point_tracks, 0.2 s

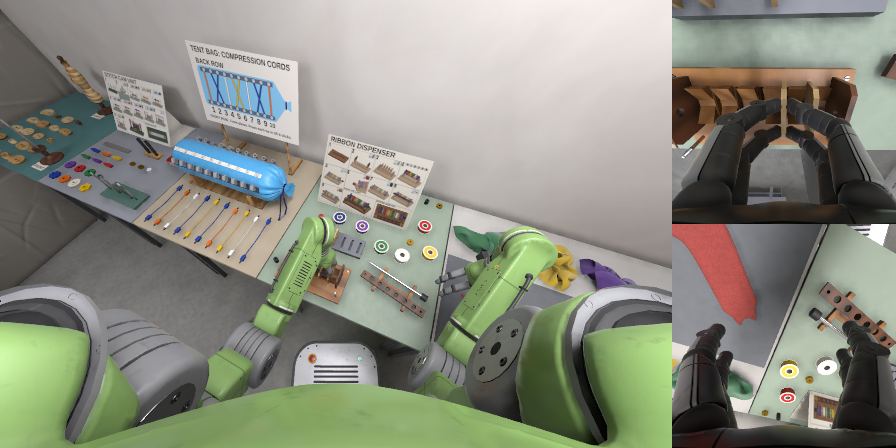R 385 188 666, 0 54 84, -100 0 0, 126, tips 18 -74 147, 18 74 147, -18 74 147, -18 -74 147. L -50 156 805, 0 54 84, 91 35 -22, 1, tips 18 8 146, 18 -9 146, -18 -8 146, -18 9 146. Base. Head 0 57. Camera 829, 0 -54 -84
0: (487.7, 271.7, 0.566)
1: (489.1, 286.2, 0.666)
2: (440.0, 286.1, 0.666)
3: (0.018, -0.074, 0.147)
4: (0.018, 0.074, 0.147)
5: (-0.018, 0.074, 0.147)
6: (-0.018, -0.074, 0.147)
10: (319.4, 252.0, 0.703)
11: (323.8, 267.5, 0.802)
12: (318.6, 265.2, 0.807)
13: (0.018, 0.008, 0.146)
14: (0.018, -0.009, 0.146)
15: (-0.018, -0.008, 0.146)
16: (-0.018, 0.009, 0.146)
base: (0.000, 0.000, 0.000)
head: (0.002, 0.999)

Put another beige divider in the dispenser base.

0: (487.7, 271.7, 0.566)
1: (489.1, 286.3, 0.666)
2: (440.0, 286.2, 0.666)
10: (319.4, 252.0, 0.703)
11: (323.9, 267.5, 0.802)
12: (318.6, 265.2, 0.807)
13: (0.018, 0.009, 0.146)
14: (0.018, -0.010, 0.146)
15: (-0.018, -0.009, 0.146)
16: (-0.018, 0.010, 0.146)
head: (-0.001, 0.999)
